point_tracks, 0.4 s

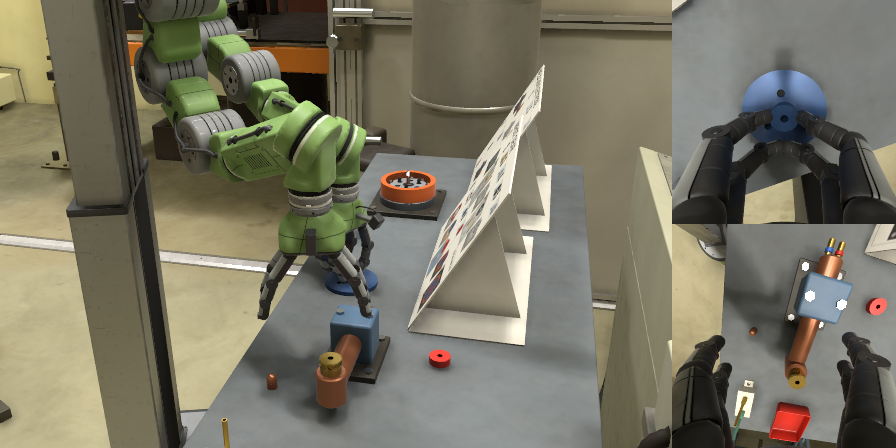R -31 115 1112, 2 91 41, 100 -3 0, 126, tips 19 -74 146, 18 73 147, -18 73 147, -18 -74 147. L 16 87 1452, 2 91 41, -68 32 -66, 24, tips 18 20 146, 18 -20 146, -18 -5 141, -18 6 141. Base. Camera 699, -2 -91 -41
0: (310.7, 226.9, 1.063)
1: (263.5, 303.4, 1.112)
2: (364.1, 300.6, 1.112)
3: (0.019, -0.074, 0.146)
4: (0.018, 0.073, 0.147)
5: (-0.018, 0.073, 0.147)
6: (-0.018, -0.074, 0.147)
10: (342.1, 210.8, 1.403)
11: (335.6, 273.1, 1.438)
12: (351.0, 264.8, 1.467)
13: (0.018, 0.020, 0.146)
14: (0.018, -0.020, 0.146)
15: (-0.018, -0.005, 0.141)
16: (-0.018, 0.006, 0.141)
base: (0.000, 0.000, 0.000)

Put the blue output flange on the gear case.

0: (331.6, 218.6, 1.064)
1: (294.4, 301.9, 1.095)
2: (371.3, 286.0, 1.133)
3: (0.019, -0.058, 0.146)
4: (0.018, 0.056, 0.146)
5: (-0.018, 0.056, 0.146)
6: (-0.018, -0.056, 0.146)
10: (348.3, 182.3, 1.409)
11: (344.5, 243.7, 1.448)
12: (353.8, 238.5, 1.468)
13: (0.018, 0.002, 0.140)
14: (0.018, 0.005, 0.136)
15: (-0.018, 0.004, 0.137)
16: (-0.018, -0.003, 0.137)
